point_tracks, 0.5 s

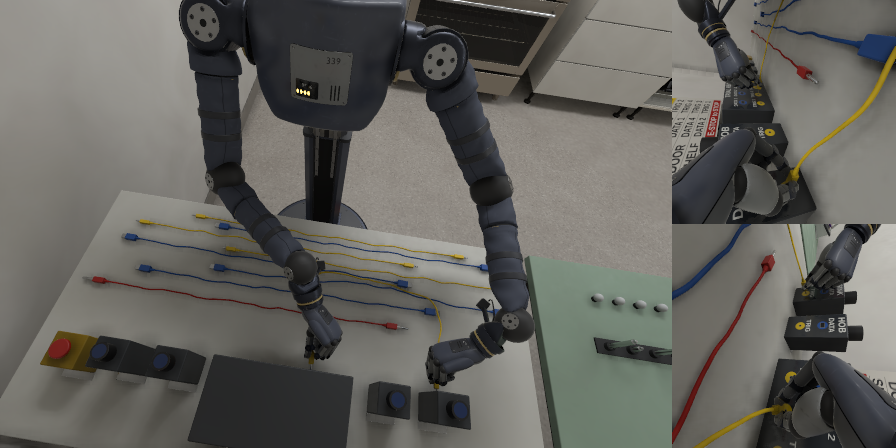R -49 306 754, -35 88 33, 89 43 -18, 0, tips 7 33 125, 17 51 125, 6 44 67, -10 42 59, -22 41 54. L 236 363 742, -14 92 35, 99 16 -1, 0, tips 18 -37 124, 19 -57 126, 7 -45 63, -10 -43 56, -22 -42 51. Base. Camera 850, 7 -48 -87
0: (332.2, 313.1, 0.714)
1: (310.6, 350.9, 0.755)
2: (318.1, 355.1, 0.752)
3: (0.007, 0.033, 0.125)
4: (0.017, 0.051, 0.125)
5: (0.006, 0.044, 0.067)
6: (-0.010, 0.042, 0.059)
7: (-0.022, 0.041, 0.054)
10: (450.7, 338.5, 0.699)
11: (440.8, 380.4, 0.742)
12: (432.3, 379.0, 0.742)
13: (0.018, -0.037, 0.124)
14: (0.019, -0.057, 0.126)
15: (0.007, -0.045, 0.063)
16: (-0.010, -0.043, 0.056)
17: (-0.022, -0.042, 0.051)
base: (0.000, 0.000, 0.000)

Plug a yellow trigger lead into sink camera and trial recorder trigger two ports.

0: (331.5, 316.4, 0.713)
1: (310.8, 355.2, 0.752)
2: (318.4, 359.2, 0.749)
3: (0.014, 0.047, 0.123)
4: (0.018, 0.044, 0.123)
10: (451.0, 338.9, 0.699)
11: (441.2, 380.7, 0.742)
12: (432.6, 379.3, 0.742)
13: (0.020, -0.057, 0.117)
14: (0.020, -0.037, 0.117)
17: (-0.021, -0.041, 0.051)
base: (0.000, 0.000, 0.001)
